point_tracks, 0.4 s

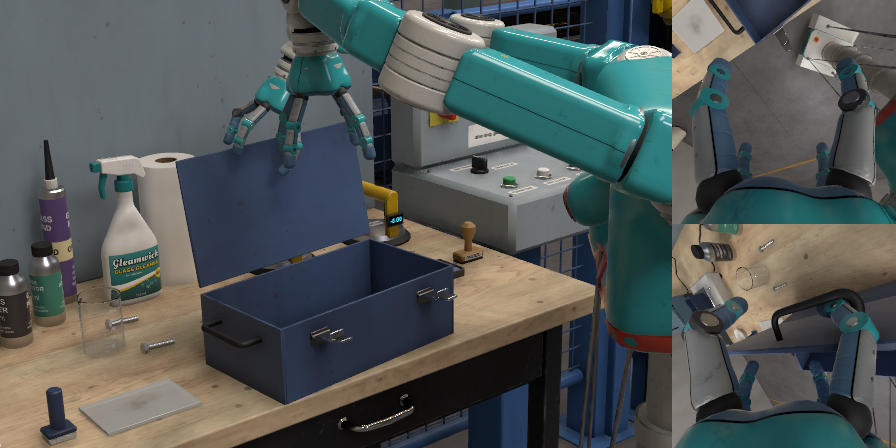R -128 -113 1796, -43 89 15, 79 45 -41, 99, tips 0 -56 123, 52 0 124, 0 56 123, -56 0 123. L -16 -100 1485, 8 96 26, 59 -25 77, 126, tips 0 73 123, 73 0 123, 0 -73 123, -73 0 123. Camera 1650, -3 -95 -31
0: (287.1, 84.3, 1.778)
1: (227.2, 136.6, 1.820)
2: (283.9, 168.3, 1.772)
3: (0.000, -0.056, 0.123)
4: (0.052, 0.000, 0.124)
5: (0.000, 0.056, 0.123)
6: (-0.056, 0.000, 0.123)
10: (315.2, 57.0, 1.454)
11: (354.6, 136.9, 1.541)
12: (288.4, 159.2, 1.429)
13: (0.000, 0.073, 0.123)
14: (0.073, 0.000, 0.123)
15: (0.000, -0.073, 0.123)
16: (-0.073, 0.000, 0.123)

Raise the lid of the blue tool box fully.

0: (297.1, 53.8, 1.776)
1: (234.7, 105.3, 1.814)
2: (293.4, 138.0, 1.773)
4: (0.058, 0.000, 0.123)
5: (0.000, 0.057, 0.123)
6: (-0.057, 0.000, 0.123)
10: (315.6, 56.9, 1.455)
11: (354.9, 136.8, 1.542)
12: (288.8, 159.0, 1.430)
